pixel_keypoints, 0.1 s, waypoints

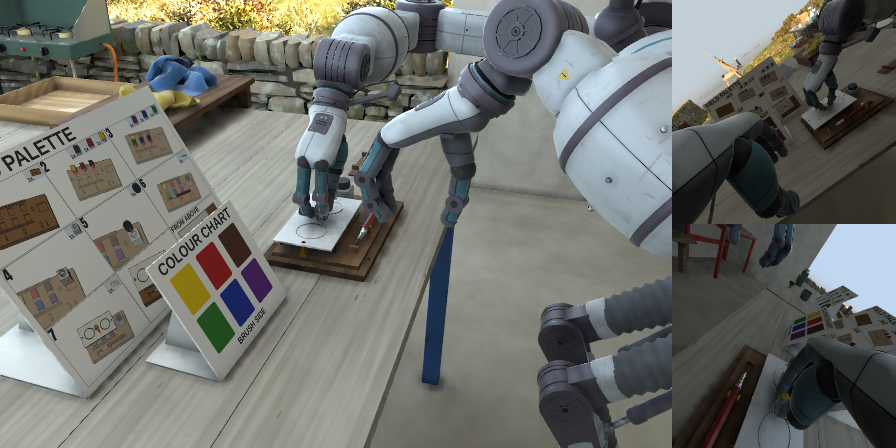R -24 -30 1052, -2 89 46, -42 41 -81, 9, tips 22 42 153, 30 70 154, 6 72 154. L 104 -21 768, 1 88 48, 93 17 -34, 59, tips 21 -18 153, 30 -98 155, 6 -98 155. Base. Camera 540, -1 -88 -48

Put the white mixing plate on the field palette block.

R486376500488470497483477504t499512497i499493497m500495498 L587338501613483499550466502t499500500i500500500m500500500 B499500500
